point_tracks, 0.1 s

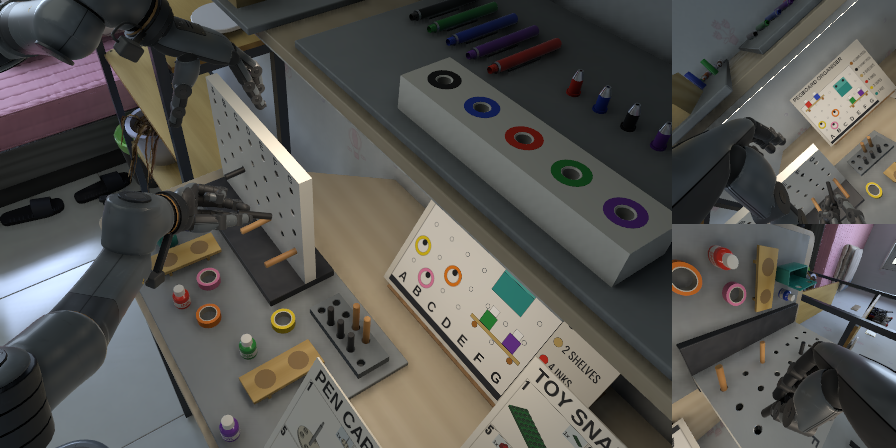R -159 -14 992, 87 4 49, -45 -33 83, 2, tips 17 35 123, 24 53 124, 6 55 125, -14 43 57. L -165 -162 827, 0 69 73, -90 32 -30, 96, tips 17 13 122, 29 -106 123, 6 -107 125, -18 -107 121. Camera 921, 0 -69 -73
0: (167.0, 210.7, 0.933)
1: (241.9, 216.7, 0.982)
2: (237.6, 212.4, 1.001)
3: (0.017, 0.035, 0.123)
4: (0.024, 0.053, 0.124)
5: (0.006, 0.055, 0.125)
6: (-0.014, 0.043, 0.057)
10: (202.1, 26.1, 0.740)
11: (175.2, 117.4, 0.810)
12: (255.2, 95.5, 0.845)
13: (0.017, 0.013, 0.122)
14: (0.029, -0.106, 0.123)
15: (0.006, -0.107, 0.125)
16: (-0.018, -0.107, 0.121)

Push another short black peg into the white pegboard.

0: (159.0, 207.3, 0.941)
1: (233.8, 203.5, 0.990)
2: (229.9, 201.0, 1.006)
3: (0.017, 0.043, 0.121)
4: (0.024, 0.051, 0.123)
5: (0.006, 0.049, 0.122)
6: (-0.013, 0.043, 0.057)
10: (202.1, 26.2, 0.740)
11: (175.3, 117.4, 0.810)
12: (255.3, 95.6, 0.845)
